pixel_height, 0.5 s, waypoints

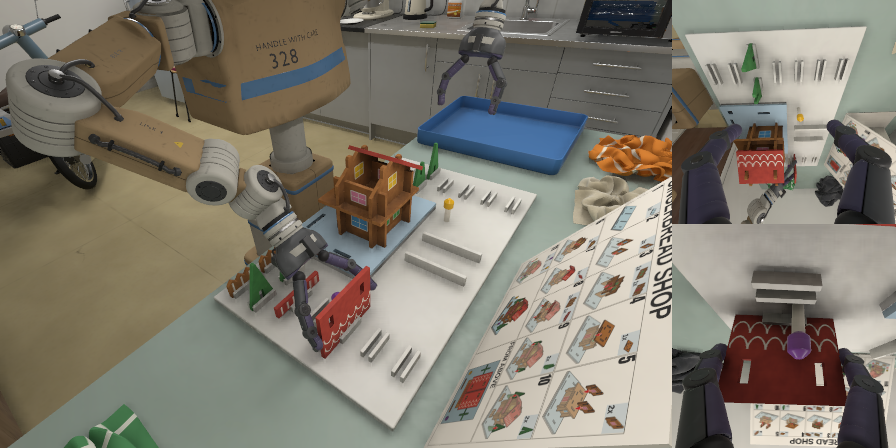R -17 464 376, 56 71 -44, 62 0 79, 126, tips 0 -73 146, 0 71 147. L 272 297 803, -22 94 -27, 79 1 -62, 100, tips 0 59 146, 0 -58 146. Base. Camera 528, -4 61 79, 100 7 0

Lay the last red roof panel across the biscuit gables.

R344309064500500500481t500531505i500455503 L466102231500500500499t500500500i500500500 B500500500
